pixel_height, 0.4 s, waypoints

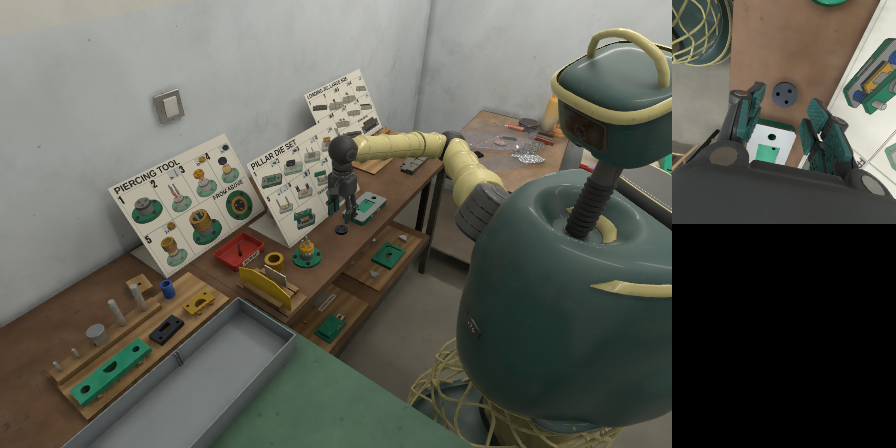R 23 785 1022, 0 100 -1, -80 1 60, 56. Base. Camera 866, 0 63 78, 100 0 0

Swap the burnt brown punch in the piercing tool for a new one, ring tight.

R341226019500500500500 B500500500
